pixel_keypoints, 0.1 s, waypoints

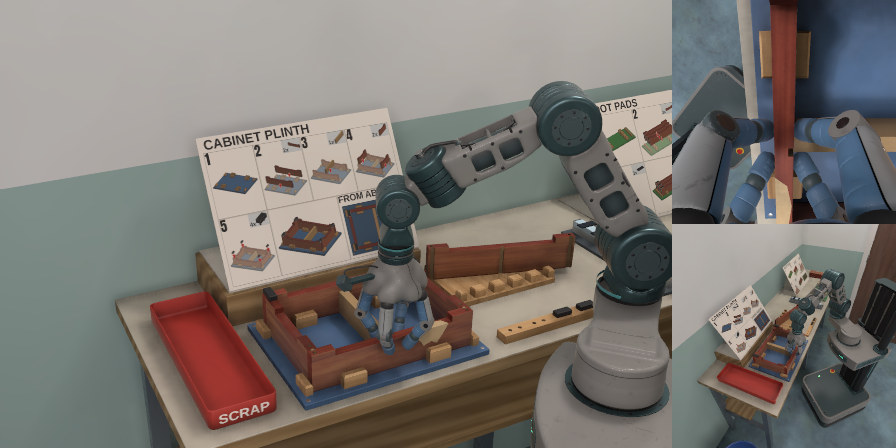R 100 198 1478, 1 90 44, 33 -42 85, 31, tips 0 -25 158, 25 0 158, 0 25 158, -25 0 158. Base. Camera 885, -1 -90 -44

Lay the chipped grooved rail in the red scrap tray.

R558575499553675500559655497t500499500i499500500m500499499r502500500 B501500500
